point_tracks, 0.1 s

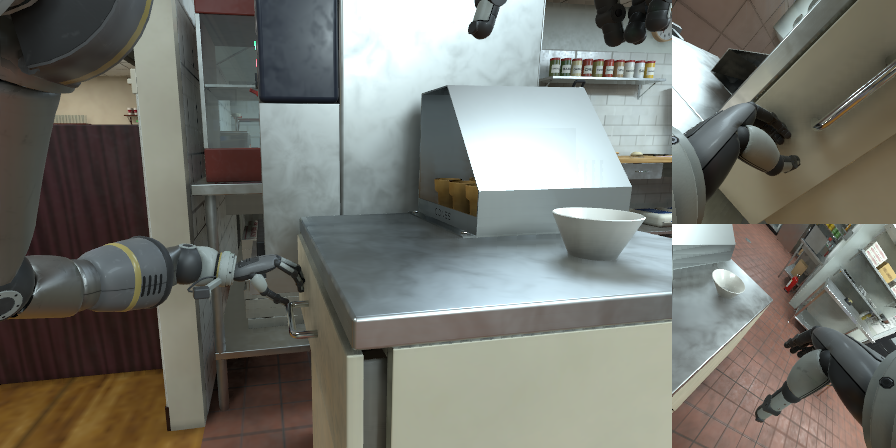R 138 -126 254, 1 98 19, 98 -4 17, 81, tips 13 -10 103, 18 89 104, 3 89 105, -11 90 102, -24 88 86. L -84 132 765, 66 70 26, -73 69 0, 25, tips 13 -21 105, 18 -58 105, 3 -59 105, -10 -58 102, -23 -60 92. Camera 1028, -1 -98 -19
0: (574.3, -201.0, 0.231)
1: (480.6, 20.4, 0.246)
2: (622.9, 27.2, 0.263)
3: (0.013, -0.010, 0.103)
4: (0.018, 0.089, 0.104)
5: (0.003, 0.089, 0.105)
6: (-0.011, 0.090, 0.102)
7: (-0.024, 0.088, 0.086)
10: (245.0, 249.2, 0.734)
11: (282.0, 300.7, 0.765)
12: (299.3, 284.4, 0.765)
13: (0.013, -0.021, 0.105)
14: (0.018, -0.058, 0.105)
15: (0.003, -0.059, 0.105)
16: (-0.010, -0.058, 0.102)
17: (-0.023, -0.060, 0.092)

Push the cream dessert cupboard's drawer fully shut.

0: (574.9, -200.4, 0.231)
1: (481.1, 20.8, 0.246)
2: (623.3, 27.7, 0.263)
10: (254.2, 248.8, 0.737)
11: (290.4, 300.3, 0.767)
12: (308.0, 283.7, 0.767)
15: (0.003, -0.062, 0.106)
